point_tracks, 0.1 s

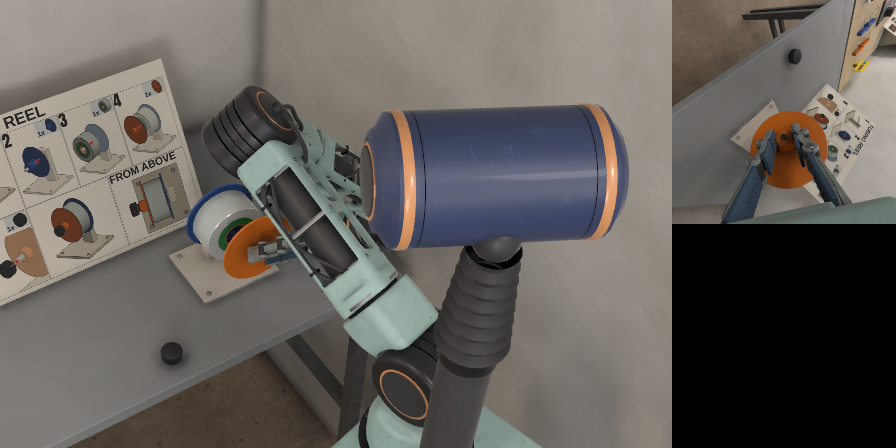R -111 49 1811, -77 22 59, -63 -15 -76, 28. Base. Camera 2218, 7 -70 -71
0: (323.6, 237.9, 1.740)
1: (276.5, 255.3, 1.829)
2: (256.5, 251.6, 1.792)
base: (0.000, 0.000, 0.000)

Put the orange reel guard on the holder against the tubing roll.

0: (322.4, 241.5, 1.748)
1: (269.8, 257.6, 1.827)
2: (261.5, 256.1, 1.811)
